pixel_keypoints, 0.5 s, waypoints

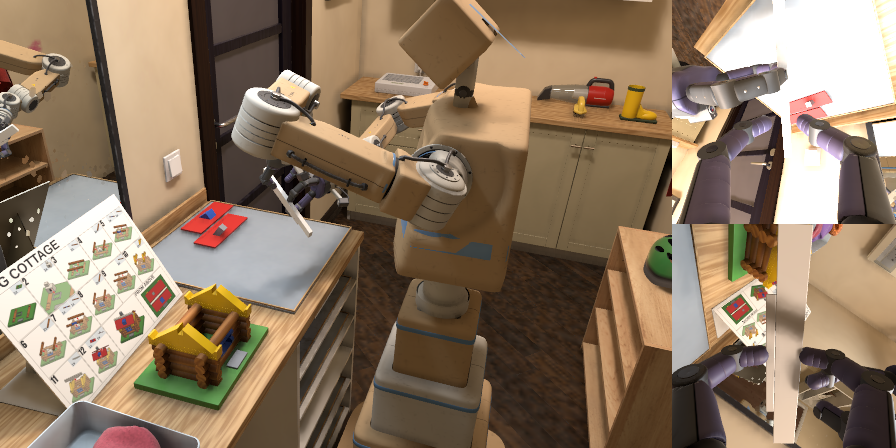R -120 -45 1341, -73 51 -45, 19 -48 -86, 27, tips 0 -22 130, 0 21 131. L -132 -103 1320, -18 48 86, -82 41 -40, 24, tips 0 21 146, 0 -20 146. Base. Camera 841, 3 -88 -48

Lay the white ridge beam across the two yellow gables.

R486436499449476495451467504t500506498i500491496 L447405523434453520451440522t500500500i500500500 B500500500
